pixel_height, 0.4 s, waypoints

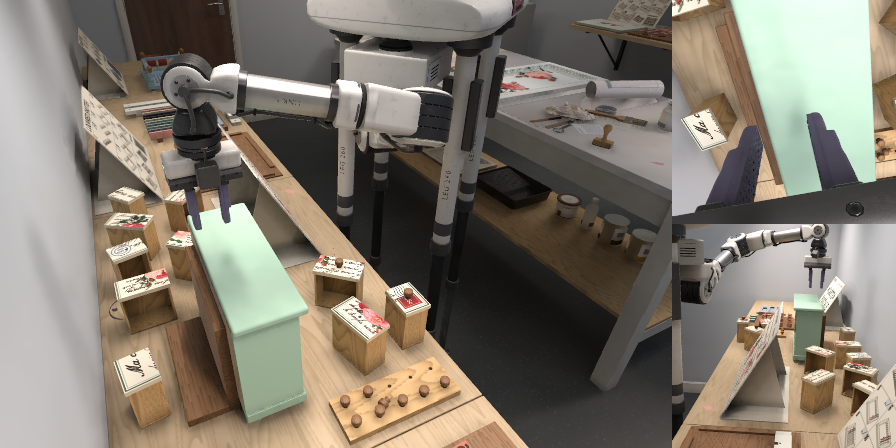R -206 409 639, -1 100 0, 90 1 44, 36. Base. Camera 718, 0 55 83, 100 0 0

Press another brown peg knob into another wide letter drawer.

R295243296500500499500
